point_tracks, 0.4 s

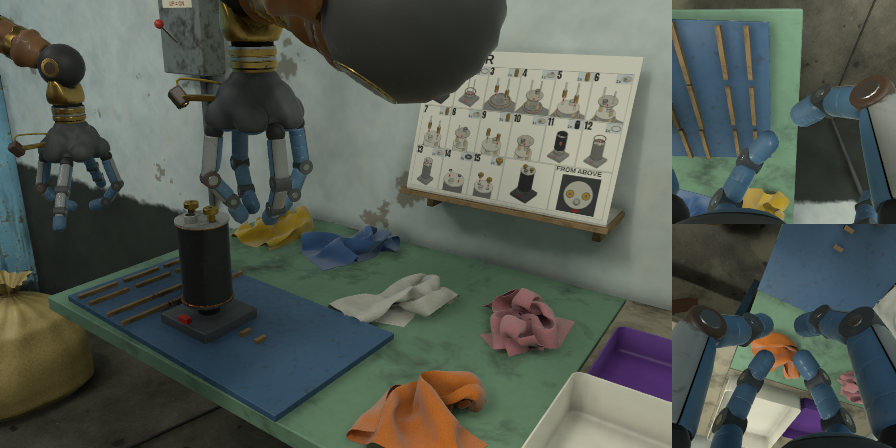R -103 -24 794, 0 94 33, 86 -17 48, 36, tips 0 -28 179, 27 0 179, 0 28 179, -28 0 179. L -513 -30 1190, 0 94 33, -99 4 -11, 24, tips 0 22 163, 146 0 157, 0 -22 163, -146 0 158. Base. Camera 540, 0 -94 -33
0: (255.2, 116.8, 0.754)
1: (240.3, 208.8, 0.780)
2: (278.1, 202.2, 0.807)
3: (0.000, -0.028, 0.179)
4: (0.027, 0.000, 0.179)
5: (0.000, 0.028, 0.179)
6: (-0.028, 0.000, 0.179)
10: (73.9, 150.4, 1.150)
11: (71.6, 208.8, 1.187)
12: (94.1, 208.0, 1.192)
13: (0.000, 0.022, 0.163)
14: (0.146, 0.000, 0.157)
15: (0.000, -0.022, 0.163)
16: (-0.146, 0.000, 0.158)
base: (0.000, 0.000, 0.000)

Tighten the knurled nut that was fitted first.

done
